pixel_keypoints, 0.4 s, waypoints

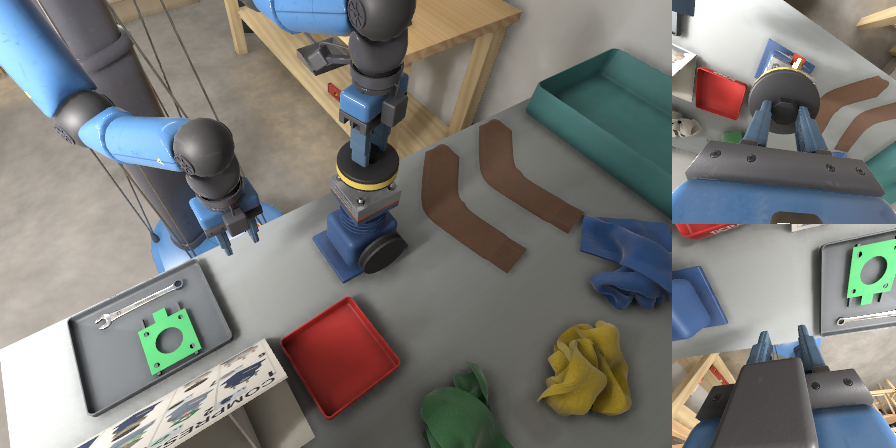R -171 28 684, 0 57 82, -84 44 -31, 40. L 54 -120 619, 1 57 82, 66 -62 42, 36. Base. Camera 1589, 0 -57 -82

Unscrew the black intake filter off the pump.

R387458500419510500388532500 L537288504530378493532391514 B500499500
